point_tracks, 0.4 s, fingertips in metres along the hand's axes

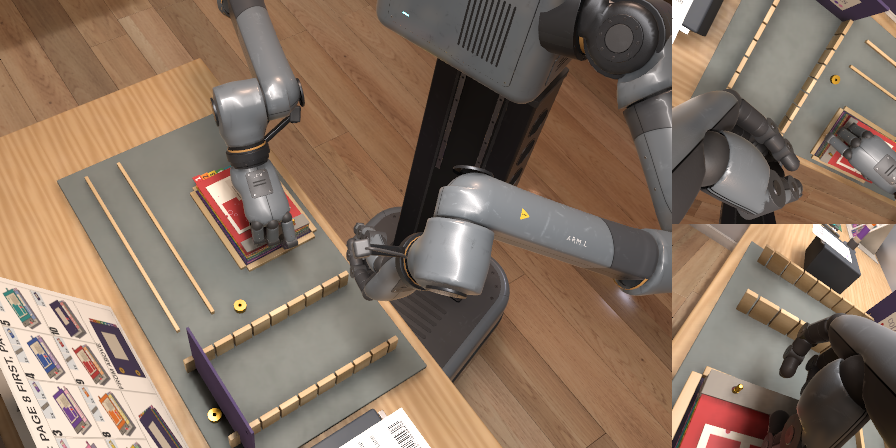R -101 11 1236, -5 55 84, 36 79 -50, 18, tips 18 23 108, 26 70 110, 6 44 74, -13 40 67. L 32 21 995, -32 -55 77, 11 -83 -54, 5, tips 17 -36 124, 24 -58 124, 6 -58 124, -14 -58 121. Camera 1091, 6 -56 -83
0: (270.9, 186.5, 1.135)
1: (268.8, 220.8, 1.245)
2: (276.2, 239.3, 1.226)
3 thumb: (0.018, 0.023, 0.108)
4 index: (0.026, 0.070, 0.110)
5 middle: (0.006, 0.044, 0.074)
6 ring: (-0.013, 0.040, 0.067)
10: (395.0, 295.6, 0.902)
11: (360.9, 230.6, 0.988)
12: (358.3, 246.6, 1.002)
13 thumb: (0.017, -0.036, 0.124)
14 index: (0.024, -0.058, 0.124)
15 middle: (0.006, -0.058, 0.124)
16 ring: (-0.014, -0.058, 0.121)

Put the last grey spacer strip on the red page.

0: (270.7, 175.1, 1.113)
1: (268.6, 210.8, 1.223)
2: (276.2, 229.7, 1.204)
4 index: (0.026, 0.070, 0.109)
5 middle: (0.006, 0.044, 0.075)
6 ring: (-0.013, 0.041, 0.066)
10: (395.0, 295.7, 0.902)
11: (360.9, 230.7, 0.988)
12: (358.3, 246.7, 1.002)
13 thumb: (0.017, -0.036, 0.123)
14 index: (0.024, -0.057, 0.124)
15 middle: (0.006, -0.058, 0.125)
